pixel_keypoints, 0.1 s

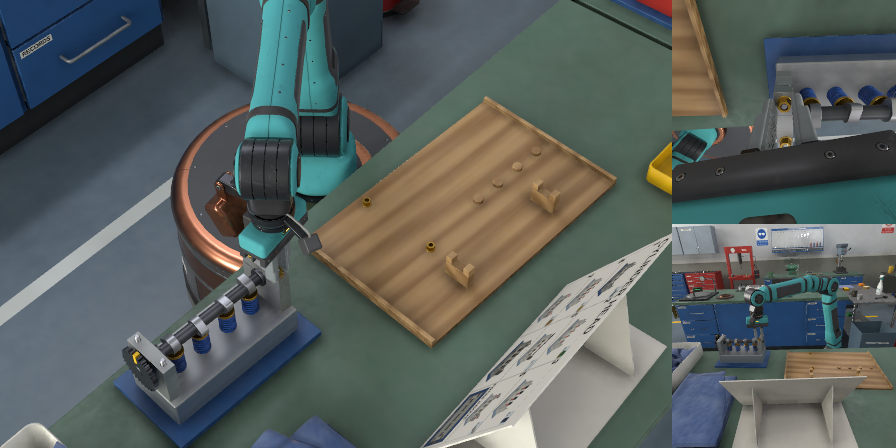R -90 68 1731, 2 64 77, -55 65 -52, 18. Camera 1533, -2 -64 -77

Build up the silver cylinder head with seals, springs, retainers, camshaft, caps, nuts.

R436485498450545500432576496
